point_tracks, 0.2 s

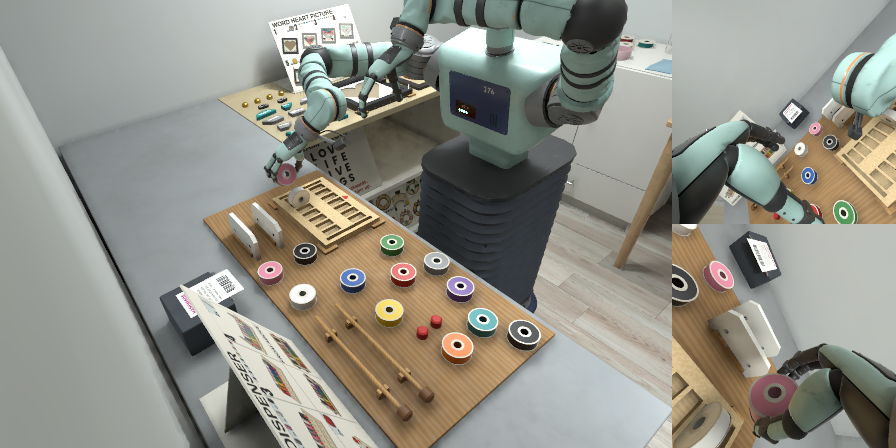R -127 -127 1077, -18 56 81, -84 34 -43, 51, tips 13 7 105, 20 70 105, 6 70 105. L 92 -244 882, 6 78 62, 80 -41 44, 81, tips 13 10 103, 20 -89 104, 5 -89 105. Base. Camera 704, -6 -78 -62
0: (288.7, 137.3, 0.980)
1: (296.4, 167.8, 1.092)
2: (271.3, 176.1, 1.062)
3: (0.013, 0.007, 0.105)
4: (0.020, 0.070, 0.105)
5: (0.006, 0.070, 0.105)
10: (380.4, 42.1, 0.808)
11: (398.4, 96.4, 0.904)
12: (361.1, 110.6, 0.860)
13: (0.013, 0.010, 0.103)
14: (0.020, -0.089, 0.104)
15: (0.005, -0.089, 0.105)
base: (0.000, 0.000, 0.000)

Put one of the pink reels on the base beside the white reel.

0: (305.5, 146.4, 0.977)
1: (304.9, 170.2, 1.093)
2: (285.7, 177.5, 1.069)
3: (0.013, 0.021, 0.104)
4: (0.019, 0.064, 0.105)
5: (0.005, 0.064, 0.104)
10: (380.5, 42.1, 0.808)
11: (398.5, 96.5, 0.904)
12: (361.2, 110.7, 0.860)
15: (0.006, -0.089, 0.105)
